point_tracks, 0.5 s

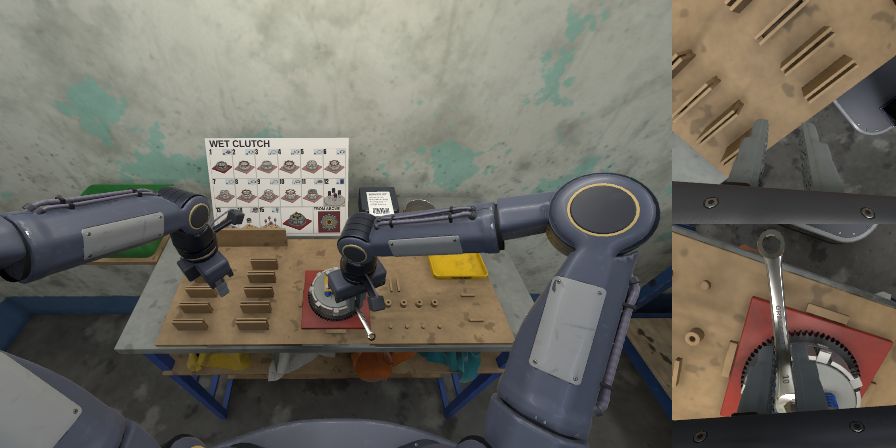R 43 179 682, 0 69 72, -92 29 -28, 12. L -252 133 648, 0 70 72, 71 51 -49, 24. Base. Camera 722, 0 -70 -72
0: (356.6, 271.3, 0.595)
1: (360.2, 299.4, 0.686)
2: (347.4, 304.5, 0.677)
10: (200.2, 249.5, 0.562)
11: (223.5, 291.0, 0.638)
12: (212.9, 278.7, 0.659)
base: (0.000, 0.000, 0.000)

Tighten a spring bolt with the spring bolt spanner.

0: (356.9, 271.1, 0.597)
1: (358.4, 300.7, 0.686)
2: (350.4, 303.9, 0.680)
10: (200.3, 249.5, 0.562)
11: (223.5, 291.1, 0.637)
12: (212.9, 278.7, 0.659)
